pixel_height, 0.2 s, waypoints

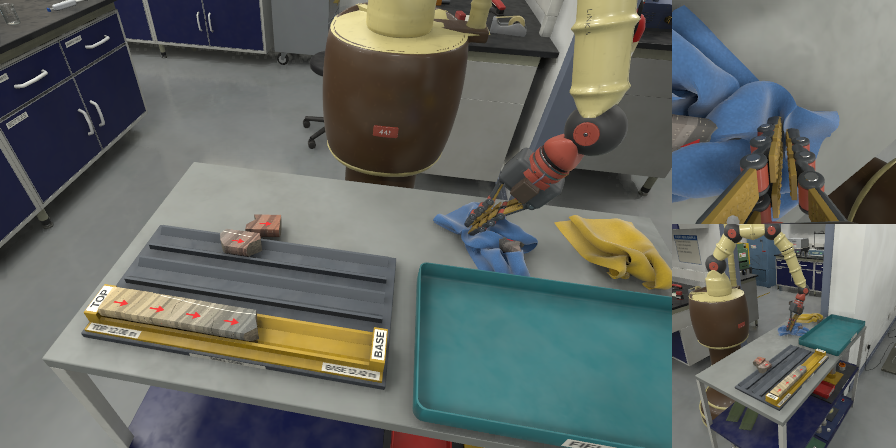R 299 551 627, -37 90 23, -77 -44 46, 3. Base. Camera 583, 2 67 74, 100 -3 0

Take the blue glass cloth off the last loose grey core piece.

R473220032511500518497 B500500500
